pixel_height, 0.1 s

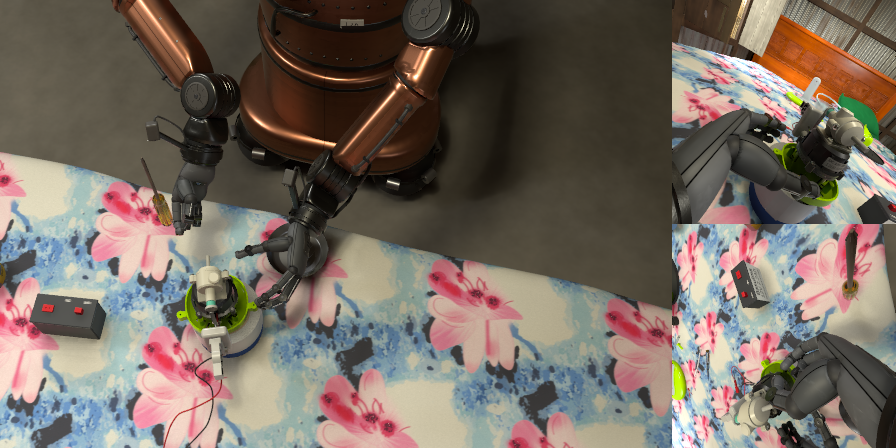R -229 1093 535, 3 15 -99, -38 91 13, 4, tips 15 27 90, 15 52 92, 5 37 63, -9 34 56. L -126 1150 487, -90 19 -39, -40 0 92, 76, tips 13 5 104, 17 -83 105, 4 -84 105, -10 -84 102. Camera 1273, 1 89 45, 100 -1 0

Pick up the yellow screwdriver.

Rt500499500i500500500m500500500r500501500 L240282121500496499499t500499500i500500500m500500500r500500500
